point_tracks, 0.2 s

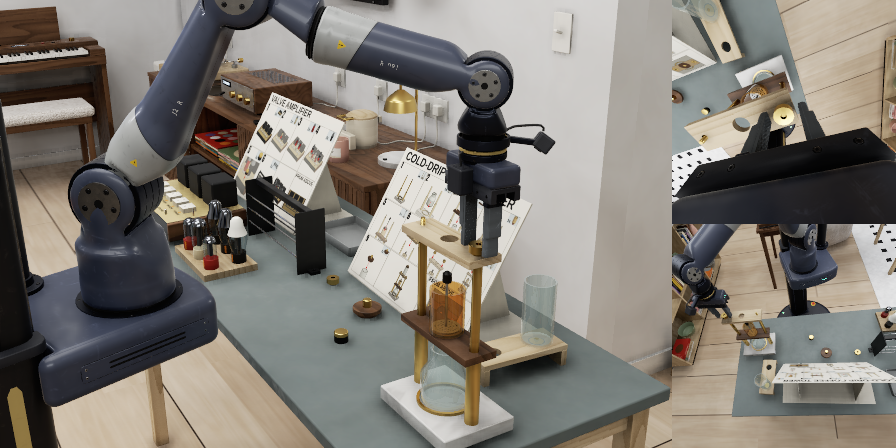R 197 25 1153, 2 94 34, 42 30 -86, 42. Base. Camera 762, -2 -93 -36
0: (481.5, 156.9, 1.112)
1: (465.7, 234.0, 1.180)
2: (491.0, 248.3, 1.127)
base: (0.000, 0.000, 0.000)

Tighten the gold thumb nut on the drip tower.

0: (481.3, 156.5, 1.113)
1: (465.5, 233.5, 1.180)
2: (490.7, 247.8, 1.128)
